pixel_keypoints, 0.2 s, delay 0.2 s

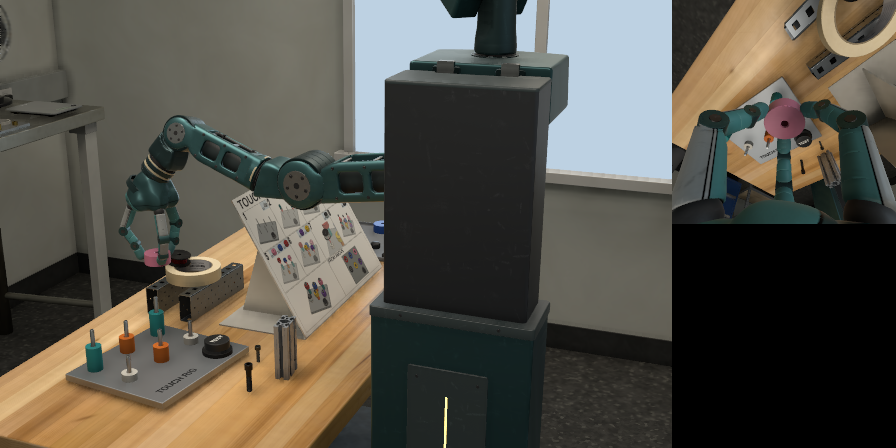R -342 54 1821, 1 95 31, 100 1 -7, 43, tips 0 -29 152, 26 15 152, -26 15 152. Base. Camera 780, -1 -95 -31

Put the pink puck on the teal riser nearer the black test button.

R314477492306567492331568492t500513495i483490492m516491493 B500500500
